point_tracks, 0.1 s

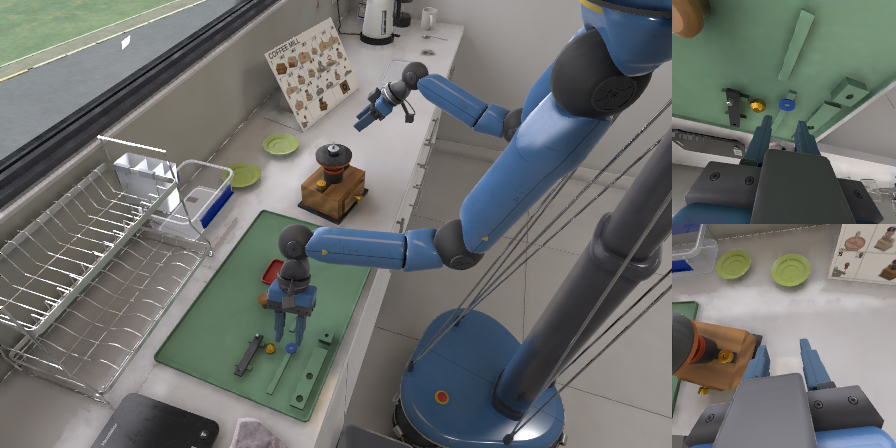R 77 -322 1314, -65 42 63, 20 -70 69, 44. L -102 247 915, -10 94 33, 98 16 -15, 34. Base. Camera 1737, 1 -70 -71
0: (387.4, 97.5, 1.239)
1: (357.9, 126.3, 1.292)
2: (361.2, 115.5, 1.336)
10: (292.1, 286.8, 0.875)
11: (300.3, 337.7, 0.911)
12: (276.6, 332.9, 0.919)
base: (0.000, 0.000, 0.000)

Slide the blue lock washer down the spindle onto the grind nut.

0: (387.4, 97.5, 1.239)
1: (357.8, 126.4, 1.292)
2: (361.1, 115.6, 1.336)
10: (292.2, 292.1, 0.880)
11: (300.1, 342.6, 0.915)
12: (276.6, 337.7, 0.923)
